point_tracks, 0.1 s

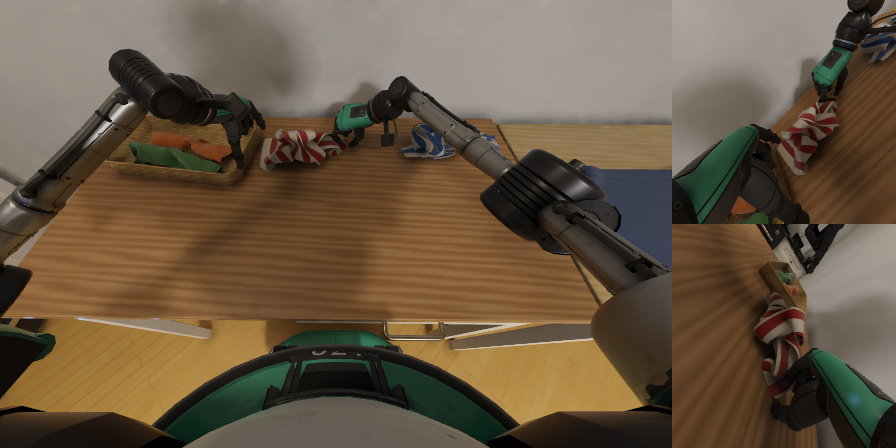R 28 -244 668, -10 22 97, -98 -19 -5, 13, tips 15 27 125, 15 67 125, 6 43 74, -10 40 66, -21 40 59. L -188 -180 500, 3 43 90, -26 88 -41, 72, tips 15 12 123, 15 -106 123, 6 -44 74, -10 -40 66, -21 -39 60. Base. Head 0 52. Camera 1284, 0 -52 -86
0: (350.9, 113.3, 0.552)
1: (349.7, 142.5, 0.669)
2: (338.8, 140.1, 0.667)
3: (0.015, 0.027, 0.125)
4: (0.015, 0.067, 0.125)
5: (0.006, 0.043, 0.074)
6: (-0.010, 0.040, 0.066)
7: (-0.021, 0.040, 0.059)
10: (225.5, 91.0, 0.392)
11: (241.9, 158.1, 0.482)
12: (258.9, 128.2, 0.519)
13: (0.015, 0.012, 0.123)
14: (0.015, -0.106, 0.123)
15: (0.006, -0.044, 0.074)
16: (-0.010, -0.040, 0.066)
17: (-0.021, -0.039, 0.060)
base: (0.000, 0.000, 0.000)
head: (-0.001, 0.906)

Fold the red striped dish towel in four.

0: (351.0, 114.4, 0.554)
1: (349.8, 143.4, 0.672)
2: (338.8, 141.0, 0.670)
3: (0.018, 0.026, 0.124)
10: (225.7, 91.0, 0.393)
11: (242.0, 158.1, 0.482)
12: (259.1, 128.2, 0.520)
16: (-0.010, -0.040, 0.067)
17: (-0.021, -0.039, 0.061)
head: (0.000, 0.905)
